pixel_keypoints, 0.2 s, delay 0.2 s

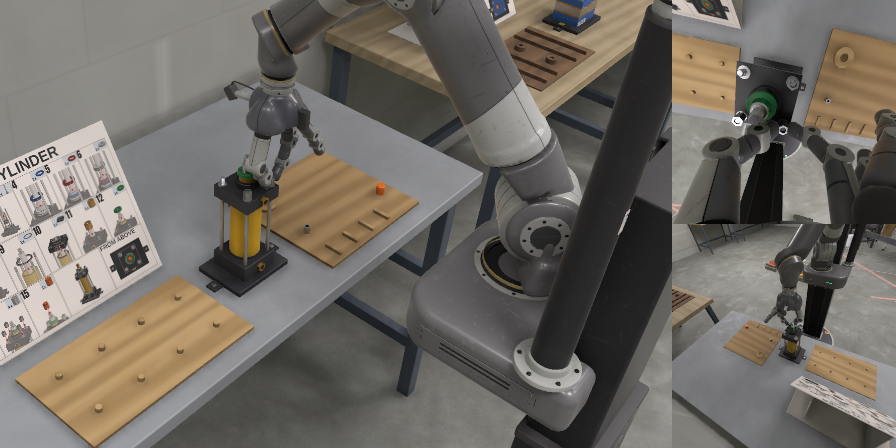R -116 -93 1533, -10 79 61, 50 -49 71, 9, tips 0 -18 176, 30 118 162, 0 14 178, -30 116 164. Base. Camera 1101, 10 -78 -62

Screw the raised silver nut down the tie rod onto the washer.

R438338500434431497436414503t500495500i500504498m500504500r500504497 B500500500
